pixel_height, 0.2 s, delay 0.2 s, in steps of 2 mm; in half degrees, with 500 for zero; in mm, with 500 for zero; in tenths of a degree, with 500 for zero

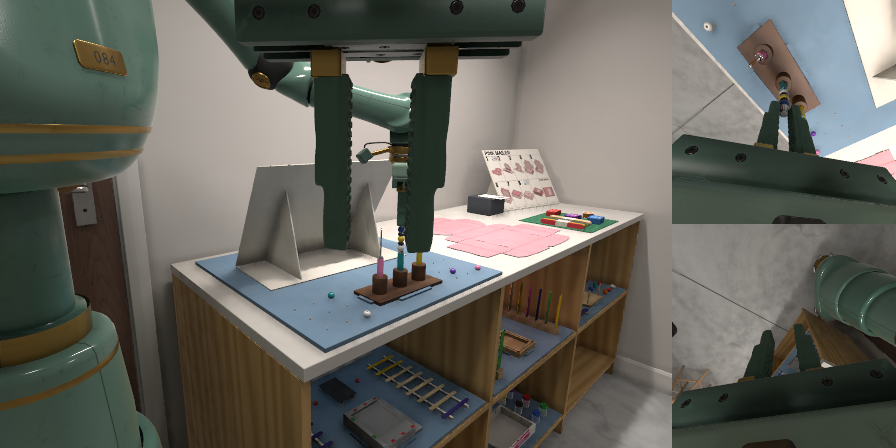R 19 39 176, 0 100 0, -99 0 11, 26. L 140 176 806, 0 100 1, 15 -1 99, 12. Base. Camera 1142, 0 23 97, 100 0 0

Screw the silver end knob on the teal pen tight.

R376220551 L401218483500500500515 B500500500
